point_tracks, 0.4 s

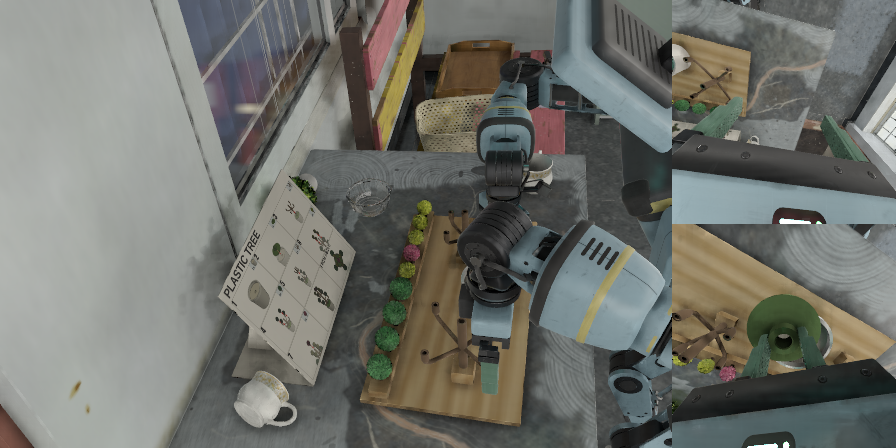R 359 48 1436, 15 76 64, 41 54 -74, 38. L 221 176 930, 14 76 64, -27 65 -71, 110. Base. Camera 1164, -14 -76 -63
0: (502.6, 201.9, 1.359)
1: (493.9, 237.8, 1.457)
2: (510.1, 253.0, 1.414)
10: (494.0, 289.5, 0.854)
11: (488.5, 387.8, 0.884)
12: (497.7, 314.5, 0.977)
base: (0.000, 0.000, 0.000)

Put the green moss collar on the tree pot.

0: (489.7, 214.9, 1.335)
1: (483.1, 252.3, 1.428)
2: (496.0, 265.0, 1.394)
10: (493.9, 289.8, 0.854)
11: (488.4, 388.0, 0.884)
12: (497.6, 314.7, 0.977)
